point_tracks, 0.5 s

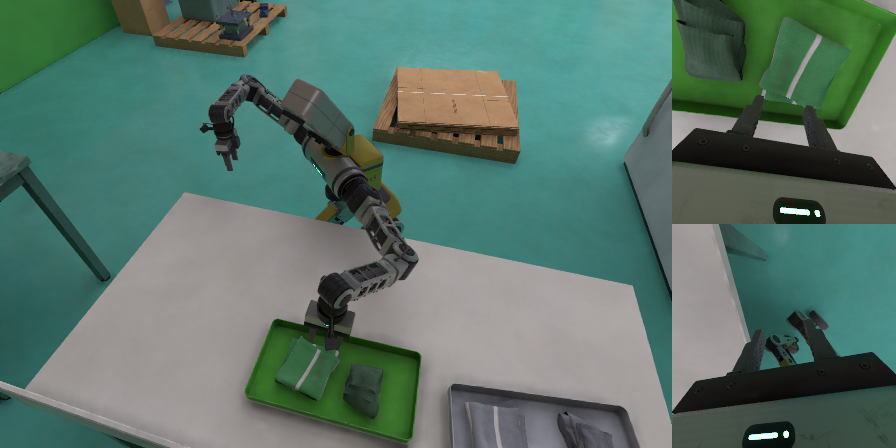R -396 -235 1458, 1 67 74, 12 -73 67, 55. L -27 294 965, -12 72 68, -96 -26 10, 55. Base. Camera 1822, 0 -68 -74
0: (224.3, 135.0, 1.370)
1: (228.4, 167.7, 1.433)
2: (234.2, 155.5, 1.483)
10: (329.9, 312.6, 0.883)
11: (310.1, 335.0, 0.969)
12: (338.7, 343.7, 0.961)
base: (0.000, 0.000, 0.000)

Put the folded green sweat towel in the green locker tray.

done
